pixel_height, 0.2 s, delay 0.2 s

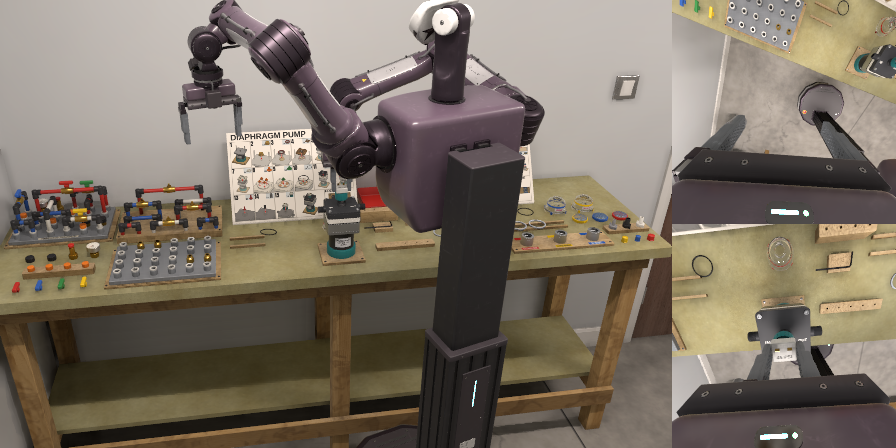R 20 834 1727, 0 100 0, 99 0 16, 33. L -283 567 1449, 0 100 0, 91 0 41, 110. Base. Camera 1064, 0 49 87, 100 0 0

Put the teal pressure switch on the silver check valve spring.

R340189220500500500467 L212133497500500500500 B500500500
